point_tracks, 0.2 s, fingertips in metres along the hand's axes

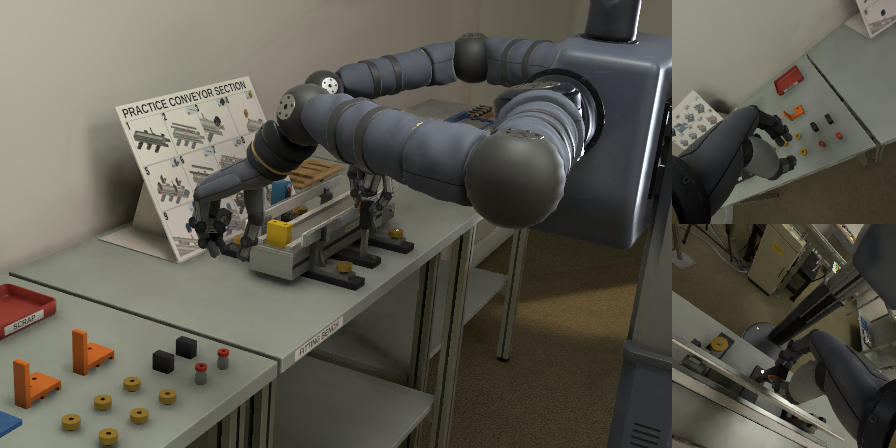R 58 -38 1810, -10 93 36, 89 24 -38, 17, tips 15 30 124, 24 62 125, 7 62 125, -10 43 56, -22 42 51. L -137 30 1269, -7 94 34, 92 20 -35, 21, tips 15 -28 125, 24 -65 125, 6 -64 125, -10 -40 66, -21 -39 60. Base. Camera 684, 7 -94 -33
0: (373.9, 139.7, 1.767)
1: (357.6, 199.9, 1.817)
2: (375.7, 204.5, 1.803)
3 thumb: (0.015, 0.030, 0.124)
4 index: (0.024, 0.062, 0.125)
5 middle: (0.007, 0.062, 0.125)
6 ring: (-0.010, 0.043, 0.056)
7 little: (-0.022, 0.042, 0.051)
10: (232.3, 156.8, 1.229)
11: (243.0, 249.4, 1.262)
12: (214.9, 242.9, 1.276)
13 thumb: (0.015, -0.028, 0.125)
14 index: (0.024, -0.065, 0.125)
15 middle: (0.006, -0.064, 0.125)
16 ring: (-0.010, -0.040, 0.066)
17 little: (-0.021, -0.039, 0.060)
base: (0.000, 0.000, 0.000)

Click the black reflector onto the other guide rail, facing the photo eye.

0: (373.1, 145.0, 1.772)
1: (360.7, 205.8, 1.819)
2: (371.5, 208.5, 1.810)
3 thumb: (0.018, 0.060, 0.112)
4 index: (0.021, 0.047, 0.119)
5 middle: (0.006, 0.047, 0.119)
6 ring: (-0.010, 0.042, 0.056)
7 little: (-0.021, 0.041, 0.051)
10: (231.9, 156.9, 1.229)
11: (242.6, 249.4, 1.262)
12: (214.7, 243.0, 1.277)
14 index: (0.023, -0.064, 0.125)
16 ring: (-0.010, -0.041, 0.066)
